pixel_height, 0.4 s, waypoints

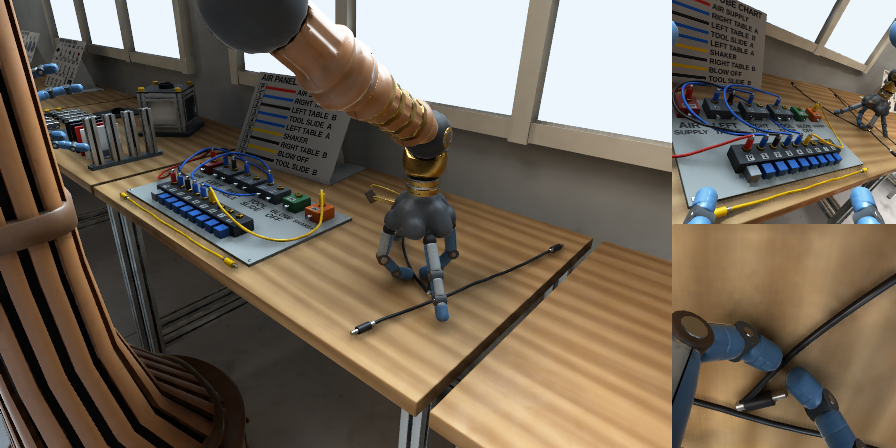R 153 498 783, 0 100 0, 99 0 14, 12, tips 0 -16 163, 144 0 160, 0 16 163, -146 0 157. L -663 260 1171, 98 -1 19, 5 -95 -32, 195, tips 0 110 179, 110 0 179, 0 -109 179, -109 0 179. Camera 505, 0 44 90, 100 0 0

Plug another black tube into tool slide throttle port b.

R415277003t500500500i503500497m500500500r501500500 L066110245500500500500t500501500i500500500m500500500r499500500
